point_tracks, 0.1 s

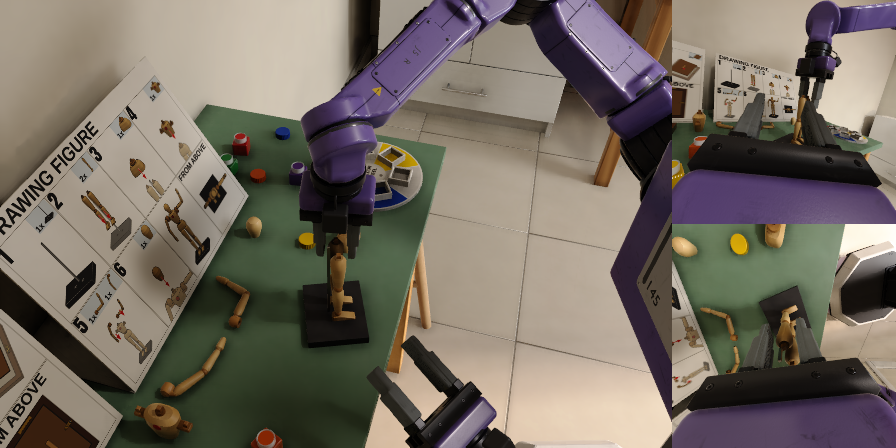R 1 30 922, -1 66 76, 100 8 -5, 33. L 72 167 785, -65 -73 20, 71 -50 50, 52. Base. Camera 807, 0 -71 -71
0: (336.9, 184.7, 0.831)
1: (317.0, 242.5, 0.923)
2: (354.6, 245.6, 0.921)
10: (464.3, 441.4, 0.761)
11: (414.6, 344.3, 0.803)
12: (374.9, 380.5, 0.767)
base: (0.000, 0.000, 0.000)

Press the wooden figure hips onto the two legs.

0: (337.0, 174.2, 0.818)
1: (316.7, 234.0, 0.910)
2: (354.9, 237.0, 0.907)
10: (464.1, 441.5, 0.761)
11: (414.5, 344.3, 0.803)
12: (374.8, 380.4, 0.767)
